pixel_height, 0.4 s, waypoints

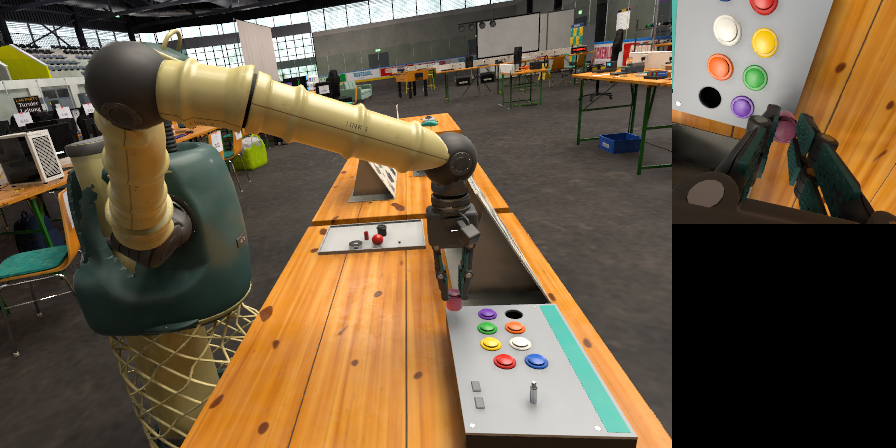R 163 390 672, 0 100 0, -99 0 15, 21. Base. Camera 515, -5 34 94, 99 13 0

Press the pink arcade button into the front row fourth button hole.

R505281126500499499491 B500500500
